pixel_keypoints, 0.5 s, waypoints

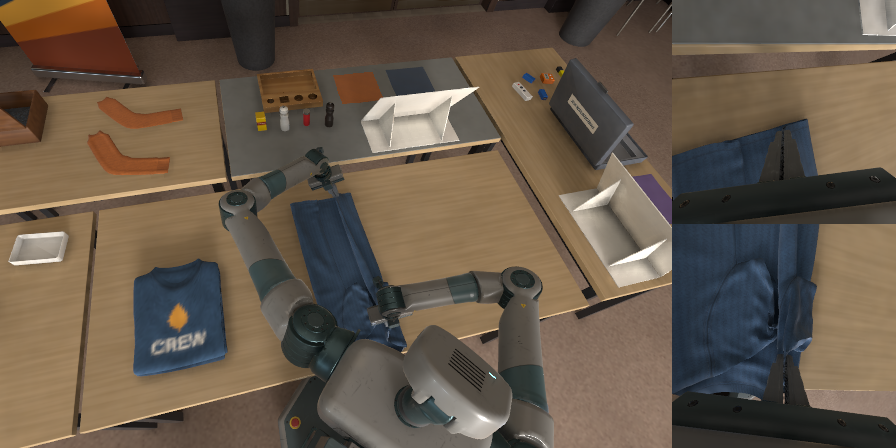R 177 328 1199, 11 46 88, 97 -26 2, 4. L -3 -125 1459, 25 34 91, 94 -30 -15, 3. Base. Camera 1253, 7 -50 -86

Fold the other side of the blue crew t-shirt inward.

R543637514543649514547648513 L483441514495459513493459512 B500500500
